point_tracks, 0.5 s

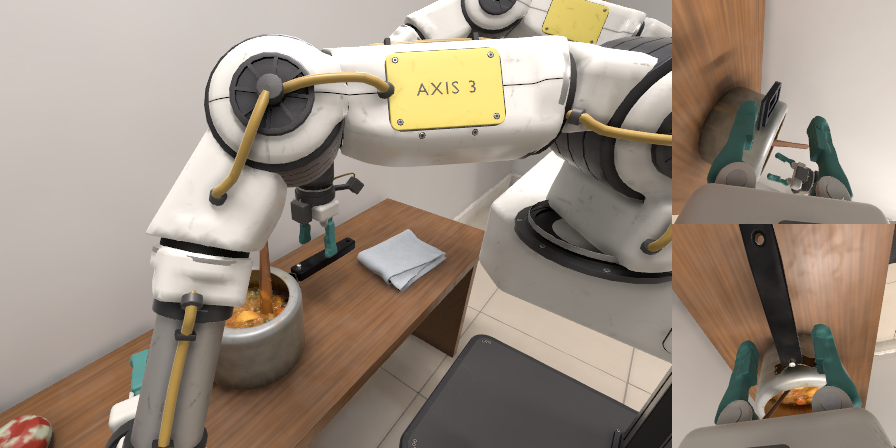R -35 35 641, 1 87 49, 74 32 -59, 53. L -217 189 401, -45 -19 87, -15 -95 -28, 50. Camera 488, -1 -87 -49
0: (313.7, 182.0, 0.582)
1: (303.2, 235.0, 0.662)
2: (330.8, 248.7, 0.619)
10: (146.1, 466.9, 0.296)
11: (140.5, 359.0, 0.391)
12: (158.2, 407.7, 0.411)

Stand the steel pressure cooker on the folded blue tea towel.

0: (313.8, 182.1, 0.582)
1: (303.3, 235.1, 0.662)
2: (330.9, 248.9, 0.619)
10: (127.4, 482.9, 0.297)
11: (145.1, 359.0, 0.394)
12: (159.6, 404.9, 0.417)
